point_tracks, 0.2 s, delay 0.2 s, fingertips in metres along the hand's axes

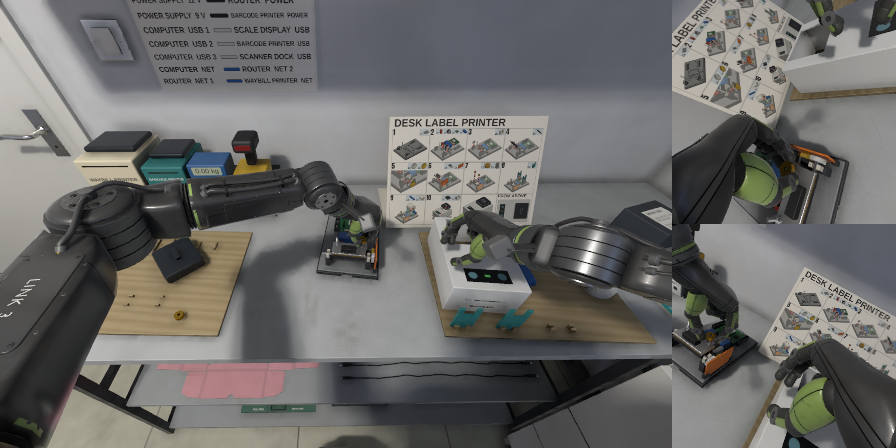R 229 50 540, -26 52 81, -8 -85 52, 29, tips 15 25 125, 23 69 125, 6 69 125, -10 40 66, -22 39 59. L 62 35 642, 1 72 70, -76 45 -46, 12, tips 16 -34 124, 23 -59 125, 6 -61 125, -9 -40 60, -20 -40 54. Base. Head 0 43. Camera 1380, 0 -72 -69
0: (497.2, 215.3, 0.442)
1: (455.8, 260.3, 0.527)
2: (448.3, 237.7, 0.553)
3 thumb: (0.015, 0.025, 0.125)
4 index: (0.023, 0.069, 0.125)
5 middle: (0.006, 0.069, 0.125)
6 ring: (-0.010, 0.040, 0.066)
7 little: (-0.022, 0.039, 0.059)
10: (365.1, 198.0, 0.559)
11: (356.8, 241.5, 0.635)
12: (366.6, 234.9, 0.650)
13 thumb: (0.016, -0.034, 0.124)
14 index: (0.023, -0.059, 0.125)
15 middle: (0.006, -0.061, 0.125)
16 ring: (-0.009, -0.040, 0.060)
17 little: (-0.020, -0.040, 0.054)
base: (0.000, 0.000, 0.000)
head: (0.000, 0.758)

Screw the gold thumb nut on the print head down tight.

0: (496.9, 215.2, 0.442)
1: (455.6, 260.3, 0.527)
2: (448.1, 237.6, 0.553)
5 middle: (0.006, 0.068, 0.125)
7 little: (-0.021, 0.039, 0.060)
10: (363.8, 196.2, 0.561)
11: (357.1, 237.4, 0.643)
12: (365.6, 236.5, 0.645)
13 thumb: (0.014, -0.045, 0.121)
14 index: (0.022, -0.054, 0.123)
15 middle: (0.006, -0.055, 0.123)
16 ring: (-0.010, -0.041, 0.057)
17 little: (-0.021, -0.041, 0.052)
